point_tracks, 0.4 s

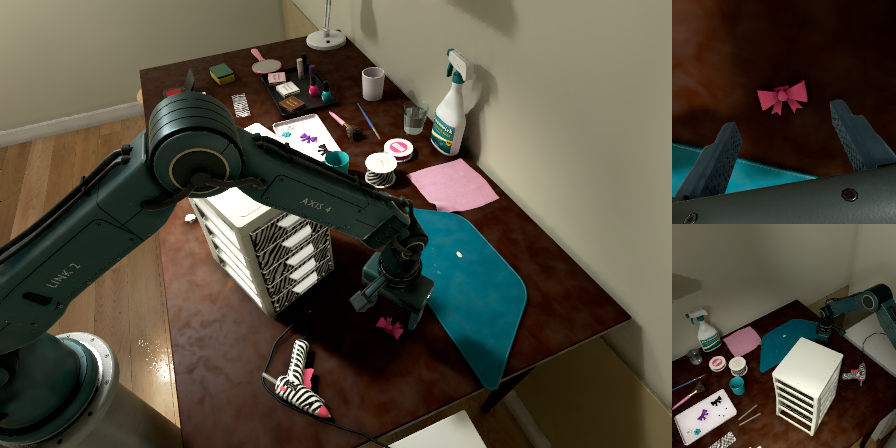R 105 161 710, 3 66 75, -81 -42 40, 75. Camera 1463, -4 -66 -75
0: (397.2, 273.5, 0.619)
1: (414.4, 323.0, 0.690)
2: (369.8, 297.0, 0.729)

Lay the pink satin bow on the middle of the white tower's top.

0: (394.0, 290.3, 0.655)
1: (410.6, 335.8, 0.725)
2: (368.2, 310.3, 0.764)
